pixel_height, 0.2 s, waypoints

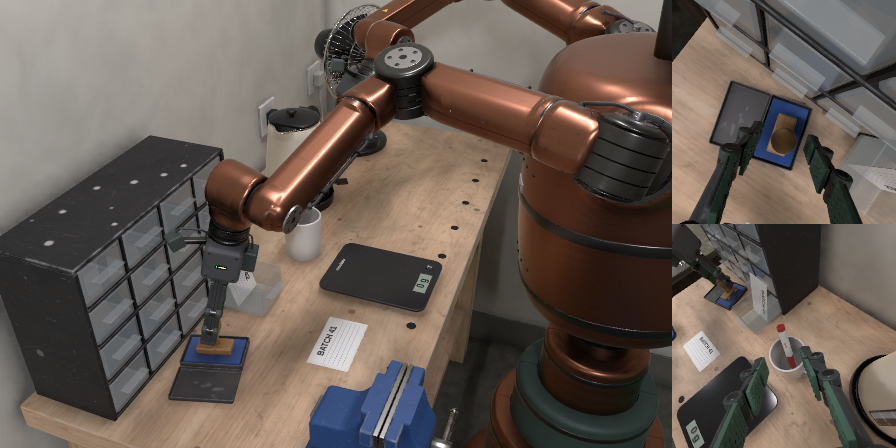R -26 608 1198, -52 76 -40, -62 0 79, 45. L -216 740 842, -24 97 0, 1 0 100, 58. Camera 823, 0 54 84, 100 1 0

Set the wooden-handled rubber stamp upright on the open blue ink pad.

R324155215 L212318085
